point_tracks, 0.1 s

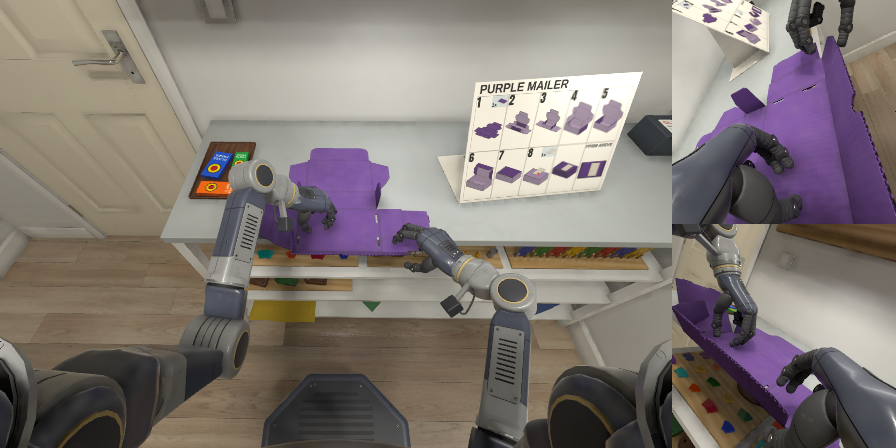R 158 66 657, -43 20 88, -35 -94 5, 46, tips 15 16 124, 24 77 125, 6 77 125, -10 41 66, -21 39 59. L -48 5 726, 0 57 82, -92 32 -22, 31, tips 15 -24 124, 24 -68 125, 6 -70 125, -10 -40 66, -22 -39 60. Base. Head 0 55. Camera 1416, 0 -57 -82
0: (442.7, 244.0, 0.552)
1: (408.2, 264.7, 0.656)
2: (397.9, 237.8, 0.659)
3: (0.015, 0.016, 0.124)
4: (0.024, 0.077, 0.125)
5: (0.006, 0.077, 0.125)
6: (-0.010, 0.041, 0.066)
7: (-0.021, 0.039, 0.059)
10: (313.3, 194.4, 0.627)
11: (307.1, 228.1, 0.720)
12: (325.5, 221.7, 0.731)
13: (0.015, -0.024, 0.124)
14: (0.024, -0.068, 0.125)
15: (0.006, -0.070, 0.125)
16: (-0.010, -0.040, 0.066)
17: (-0.022, -0.039, 0.060)
base: (0.000, 0.000, 0.000)
head: (0.001, 0.962)

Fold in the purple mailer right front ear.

0: (435.4, 241.0, 0.558)
1: (402.5, 262.0, 0.662)
2: (392.3, 235.3, 0.665)
4: (0.024, 0.078, 0.125)
6: (-0.010, 0.041, 0.065)
7: (-0.021, 0.040, 0.059)
10: (313.5, 198.9, 0.638)
11: (307.2, 231.7, 0.731)
12: (325.4, 225.4, 0.742)
14: (0.023, -0.070, 0.126)
15: (0.006, -0.070, 0.126)
17: (-0.021, -0.039, 0.060)
